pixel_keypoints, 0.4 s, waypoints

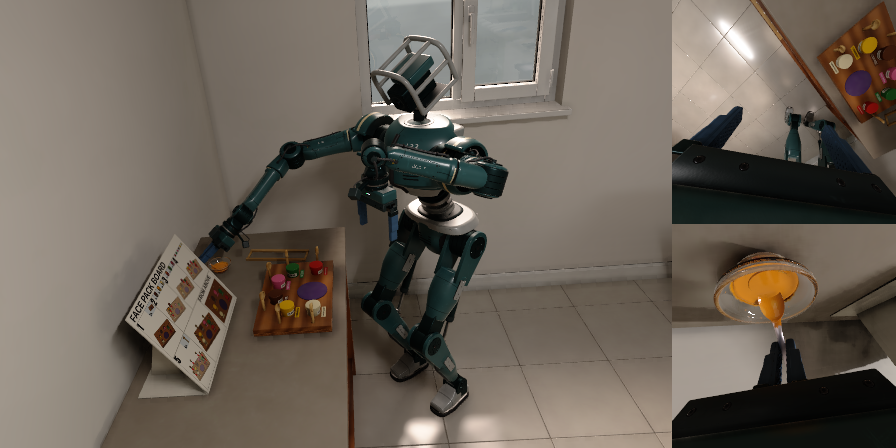R -473 123 1851, -66 75 -5, 49 38 -79, 8. L 110 9 1365, 9 88 47, -59 -34 74, 110. Base. Camera 1017, -9 -88 -47

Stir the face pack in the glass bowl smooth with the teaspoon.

R394511501372547499373550504 L538442500 B500500500
